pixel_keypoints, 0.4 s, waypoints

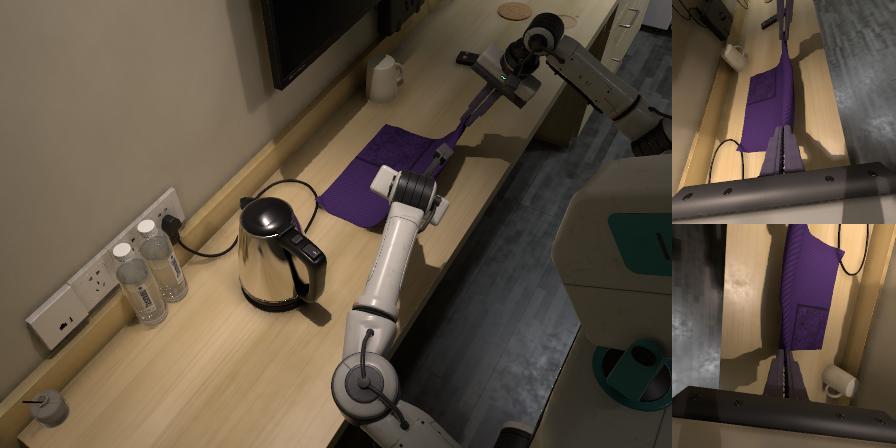R 288 -230 1336, -35 45 82, -77 -64 2, 3. L 135 -49 1184, 8 -1 100, 86 50 -6, 3. Camera 1739, -5 -66 -75

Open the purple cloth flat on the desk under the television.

R656288503637350503631343505 L570460504577471502568465504
